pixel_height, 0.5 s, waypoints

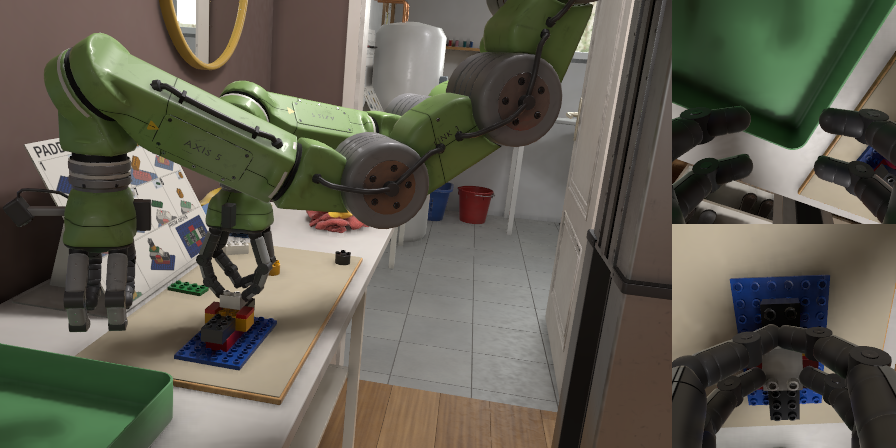R -122 347 886, 1 100 0, 97 -1 -24, 0, tips 19 -8 143, 18 2 141, -18 19 146, -18 -22 146. L -231 297 634, 0 100 0, -21 0 98, 42, tips 19 29 131, 18 -29 131, -18 -29 131, -18 29 131. Base. Camera 433, 2 26 96, 100 -6 0

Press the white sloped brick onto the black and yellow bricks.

R238288081500500500500t500515492i500481489m500464480r500537482 L104319136500500500501t500499500i500500500m500499500r500500500 B500500500
